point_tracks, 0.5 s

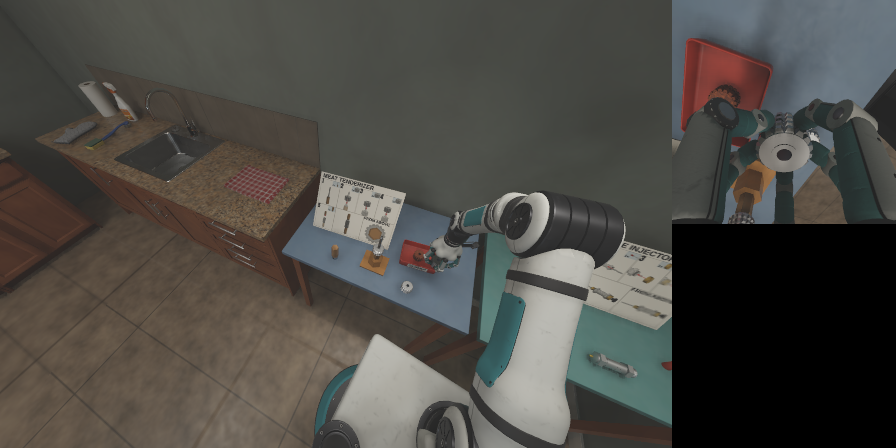R 416 153 918, 1 62 79, -80 47 -36, 42, tips 0 -28 145, 27 -9 145, 17 24 145, -17 24 145, -28 -9 145. Base. Camera 982, 0 -62 -79
0: (447.9, 244.4, 0.824)
1: (441.2, 256.4, 0.930)
2: (431.6, 264.4, 0.907)
3: (0.000, -0.028, 0.145)
4: (0.027, -0.009, 0.145)
5: (0.017, 0.024, 0.145)
6: (-0.017, 0.024, 0.145)
7: (-0.028, -0.009, 0.145)
base: (0.000, 0.000, 0.000)

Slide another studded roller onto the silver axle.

0: (427.6, 225.7, 0.788)
1: (420.8, 240.7, 0.893)
2: (414.5, 247.9, 0.872)
3: (0.000, 0.002, 0.125)
4: (-0.011, 0.005, 0.116)
5: (-0.008, -0.011, 0.113)
6: (0.006, -0.013, 0.113)
7: (0.011, 0.005, 0.115)
